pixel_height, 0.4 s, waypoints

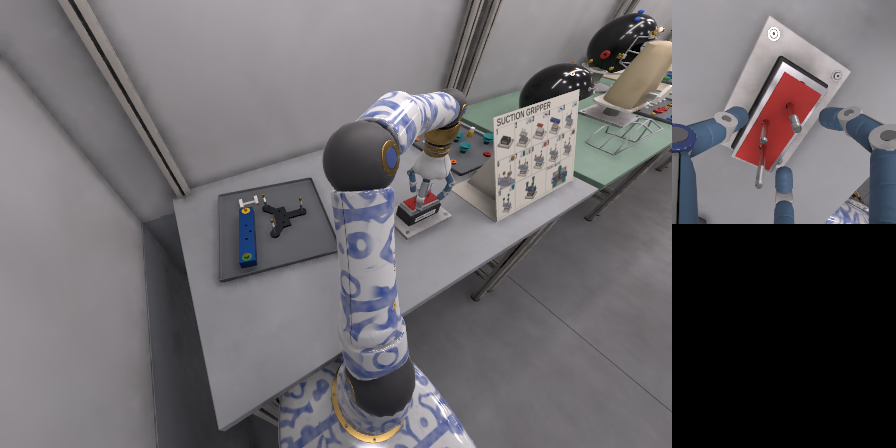R 252 466 542, 9 100 4, 51 -1 -86, 72, tips 0 -44 147, 37 22 146, -38 22 147. Base. Head -30 47. Camera 554, 0 73 68, 100 0 0

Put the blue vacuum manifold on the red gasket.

R426187119497499507501t500499500i500500500m500500500 B500500500
